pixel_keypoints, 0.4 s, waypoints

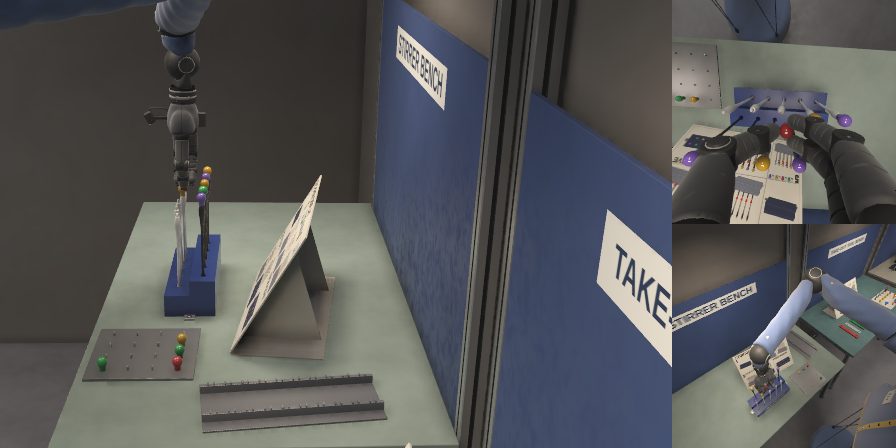R -346 -105 1987, -4 94 33, -8 -34 94, 8, tips 0 -17 176, 15 14 178, -15 15 178. Base. Camera 866, 3 -94 -34

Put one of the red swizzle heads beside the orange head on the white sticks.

R348356502348434504349430500t500502499i500498499m500498500 B500500500
